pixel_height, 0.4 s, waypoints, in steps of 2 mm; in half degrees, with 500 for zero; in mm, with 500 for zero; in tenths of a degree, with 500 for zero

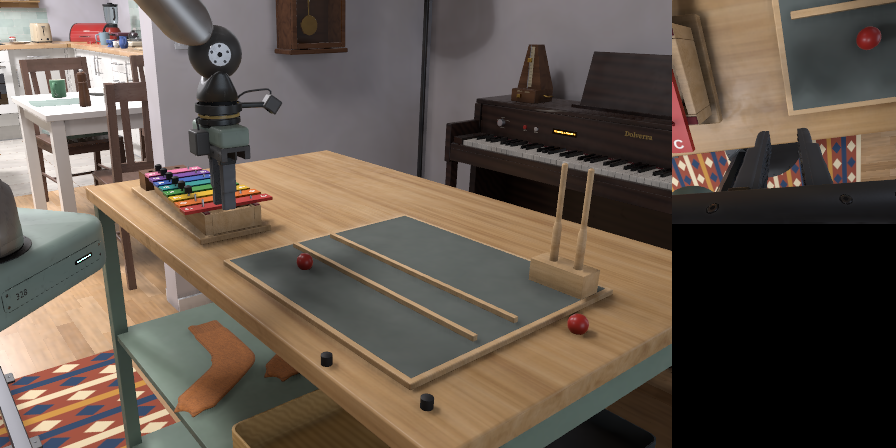R -177 277 930, 0 100 1, 55 1 -83, 24. Base. Camera 1186, 0 32 95, 100 0 0

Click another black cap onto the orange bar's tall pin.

R260241442499500500500 B500500500
